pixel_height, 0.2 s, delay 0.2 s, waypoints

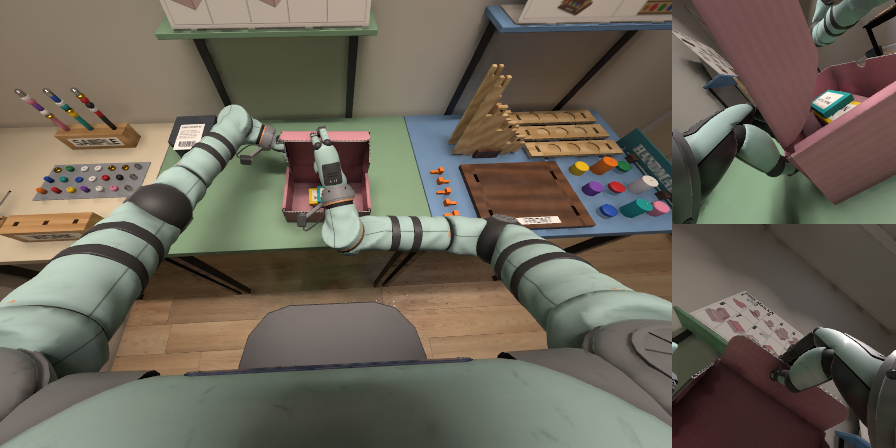R -38 326 358, -26 18 95, -1 -98 18, 0, tips 14 33 103, 18 42 105, 4 42 104. L -76 499 429, 43 88 -19, -90 42 -9, 33, tips 13 -16 105, 18 -62 105, 3 -62 105. Base. Camera 545, 1 89 45, 100 -1 0

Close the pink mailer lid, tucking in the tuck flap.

R316147190508501500500t503531482i498477487m501486491 L307167047500500500501t500500500i500500500m500500500 B500500500
